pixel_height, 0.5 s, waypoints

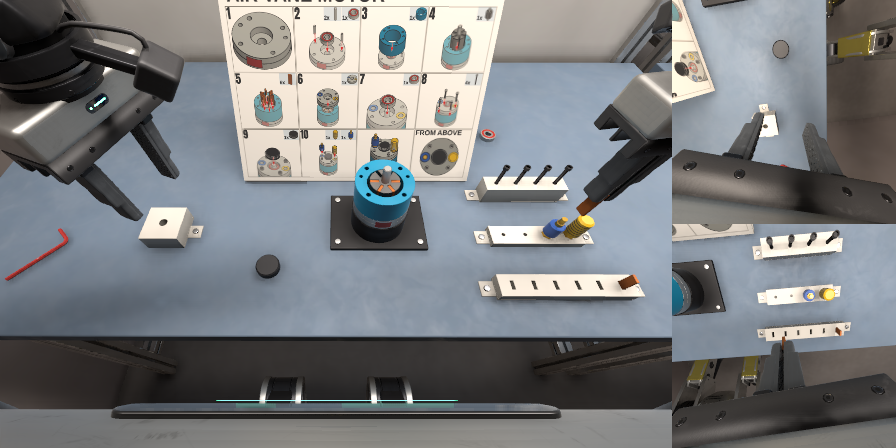R 290 250 207, 1 100 0, 99 -1 15, 3. L -199 245 204, 0 100 0, -36 0 -93, 50. Base. Head 0 57. Camera 437, 0 84 54, 100 0 0

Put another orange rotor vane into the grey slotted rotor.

R429133197500467501497 L146186193500500500500 B500500500 E500500
